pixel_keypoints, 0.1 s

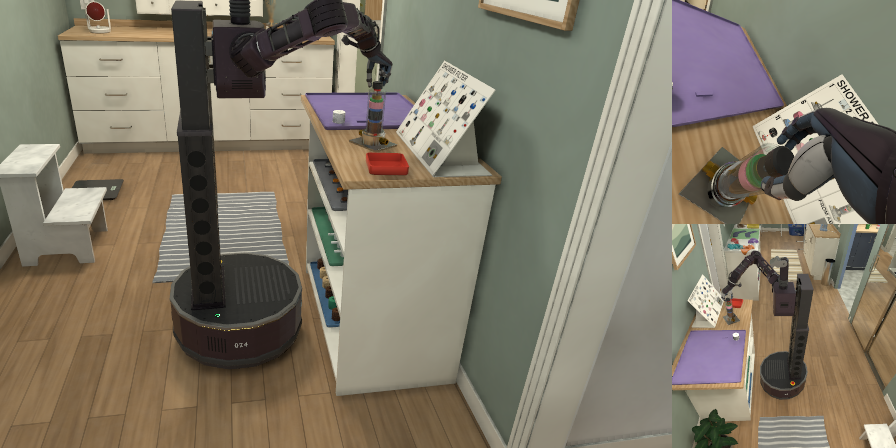R 134 -465 1747, -6 89 46, 75 -27 61, 42, tips 13 12 104, 20 66 105, 5 67 105, -8 34 53, -18 32 48. Base. Camera 1463, 5 -88 -46

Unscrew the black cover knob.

R543233500533288507547288493t499501500i500501500m500500500r500500501l500500501 B500500500
